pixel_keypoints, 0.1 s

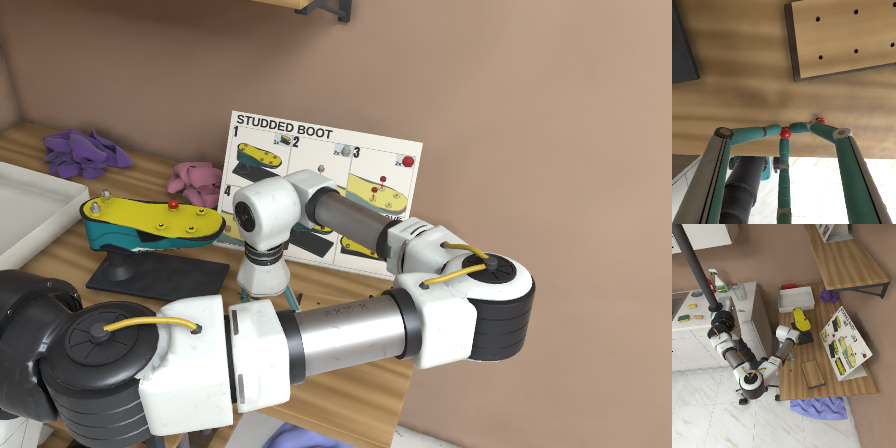R -129 210 1020, -8 80 59, 67 48 -56, 14, tips 0 -11 199, 13 8 199, -11 7 199. Camera 840, 8 -80 -60

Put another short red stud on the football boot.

R419560482414635477424641490t500514495i479487491m521489491
